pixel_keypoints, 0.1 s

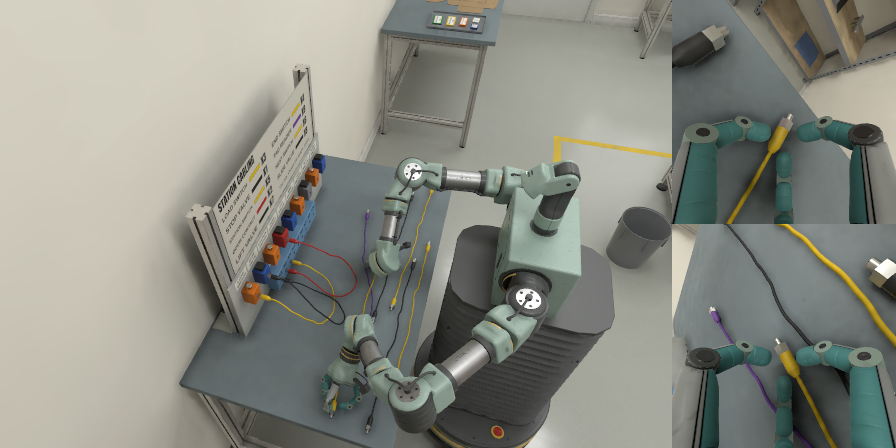R 163 109 1619, 8 -2 100, -2 100 2, 31, tips 0 -24 132, 20 11 132, -21 12 132. L -10 506 1273, -31 94 16, -39 3 -92, 32, tips 0 24 132, 21 -12 133, -21 -12 133. Base. Camera 1299, -3 -66 -75

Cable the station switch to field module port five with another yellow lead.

R546550503545532503545558503i500501500m500500500 L509715502493777505498767499i500500500m500500500 B500500500
